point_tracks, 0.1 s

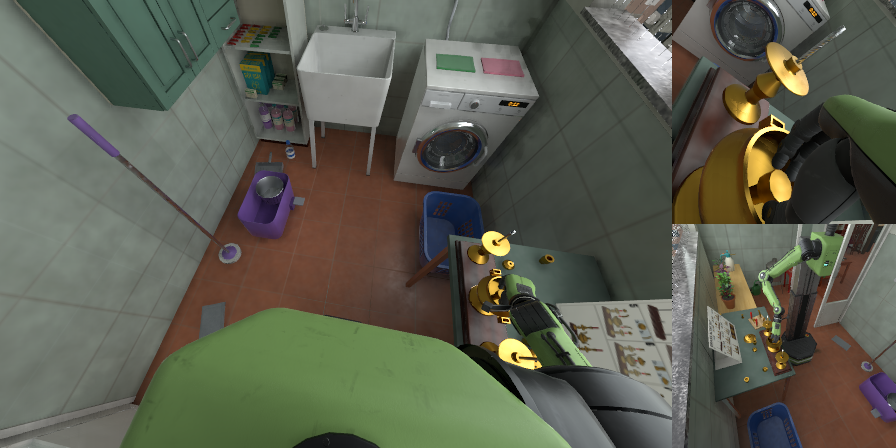R 514 216 688, 26 50 83, 45 -82 35, 29, tips 15 25 124, 24 70 126, 6 67 125, -10 40 66. Base. Camera 886, 0 -48 -88
0: (518.4, 282.5, 0.589)
1: (500.8, 300.9, 0.679)
2: (503.7, 286.1, 0.697)
3: (0.015, 0.025, 0.124)
4: (0.024, 0.070, 0.126)
5: (0.006, 0.067, 0.125)
6: (-0.010, 0.040, 0.066)
base: (0.000, 0.000, 0.000)

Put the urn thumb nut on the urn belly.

0: (516.9, 283.1, 0.590)
1: (500.9, 300.6, 0.681)
2: (502.5, 286.4, 0.698)
3: (0.016, 0.032, 0.122)
4: (0.023, 0.065, 0.125)
5: (0.006, 0.063, 0.124)
